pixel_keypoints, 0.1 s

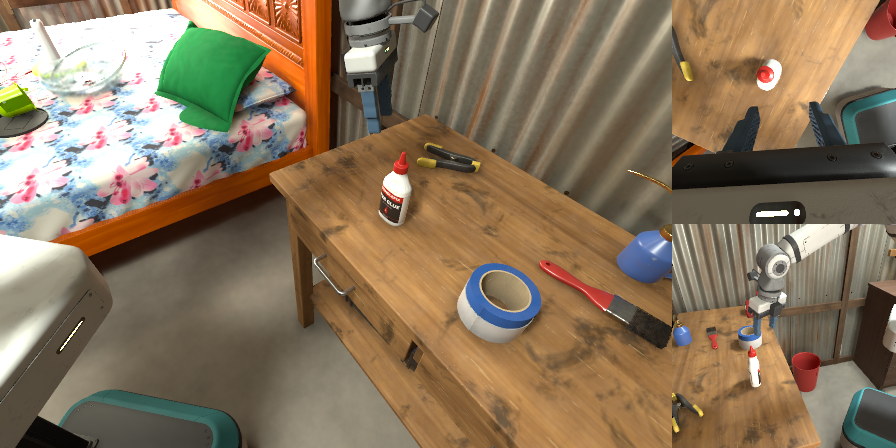R 76 -185 602, 20 75 63, -39 65 -65, 56. Camera 556, 3 -69 -72

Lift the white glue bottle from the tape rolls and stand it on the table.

done
